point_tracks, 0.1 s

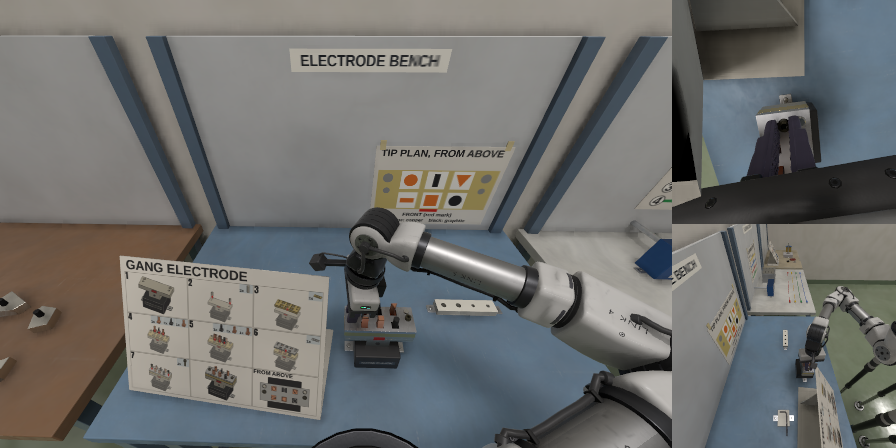R 34 188 535, -12 78 62, -6 -63 78, 12. Base. Camera 629, 0 -78 -63
0: (361.6, 275.1, 0.461)
1: (351.8, 319.0, 0.522)
2: (350.2, 305.4, 0.547)
base: (0.000, 0.000, 0.000)

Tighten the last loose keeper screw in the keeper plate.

0: (361.7, 276.1, 0.459)
1: (350.7, 316.4, 0.527)
2: (351.1, 307.9, 0.542)
